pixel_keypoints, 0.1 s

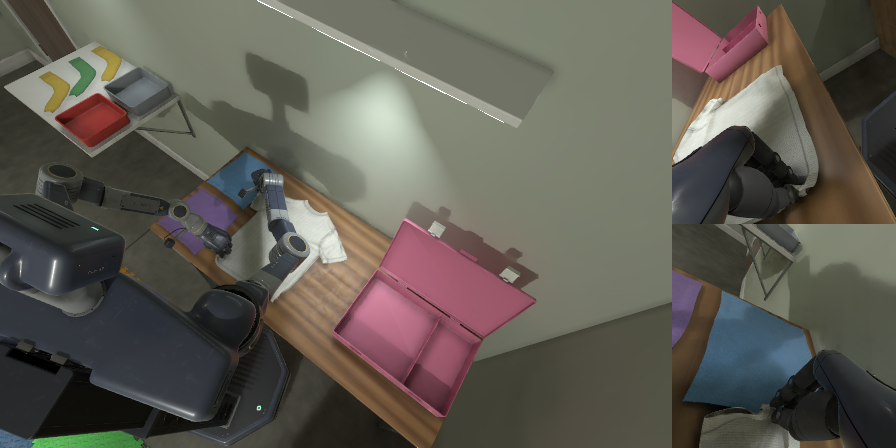R -305 -139 1339, -10 42 90, -48 -82 33, 0, tips 14 42 125, 22 52 126, 4 51 126, -13 47 121, -27 49 109. L -425 111 1226, -2 50 86, -91 -37 19, 0, tips 14 -38 126, 22 -50 126, 4 -50 126, -12 -47 122, -27 -49 109. Base. Camera 1161, 6 -49 -87

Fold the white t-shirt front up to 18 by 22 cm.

R421422499t505537480i497478490m500490495r500501500l500501500 L375521499382541499387544499t503475490i498512495m501507496r500500500l500500500 B500500500
